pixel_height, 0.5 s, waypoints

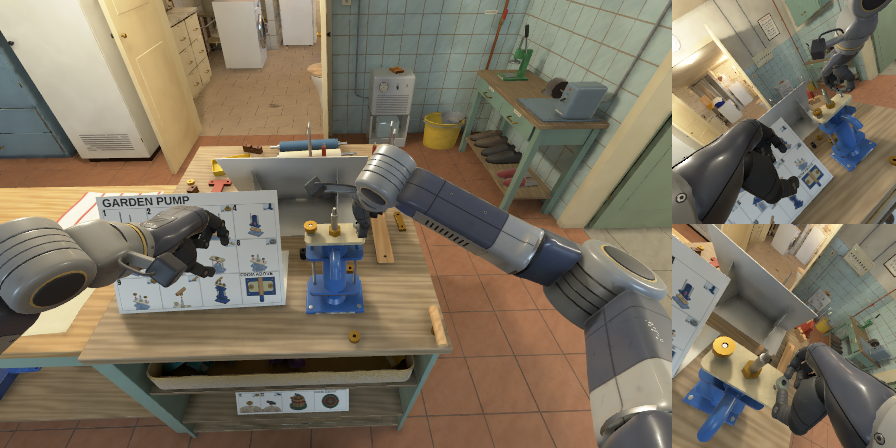R 51 456 476, 0 100 0, -2 0 100, 6, tips 18 32 106, 18 62 107, 6 44 68, -9 40 60, -21 40 54. L -196 385 338, 18 95 26, -24 29 -93, 24, tips 15 -19 124, 15 -74 125, 7 -43 75, -10 -40 66, -22 -39 59. Base. Head 0 43. Camera 716, 0 68 73, 100 0 0

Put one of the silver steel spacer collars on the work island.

R394237264500479499498t500501500i500498500m500500499r499502500l500501500 L215254331500500500499t500499500i500500500m500500500r500500500l500500500 B500500500
